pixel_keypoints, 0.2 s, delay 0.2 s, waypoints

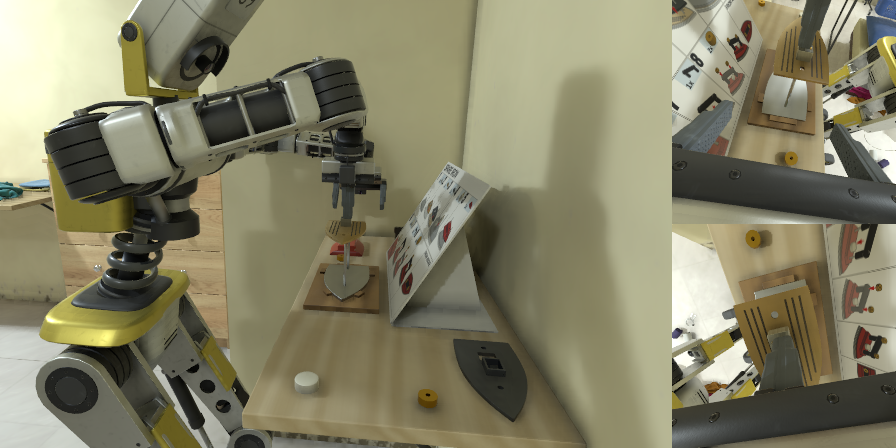R 27 -25 914, -1 94 34, 99 5 -10, 0. L 58 -53 1055, -10 75 -65, -99 -3 12, 110. Base. Camera 363, 2 -97 -24

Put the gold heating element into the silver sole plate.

R512406501506484501515485501 L519435494489473480543475482 B500500500
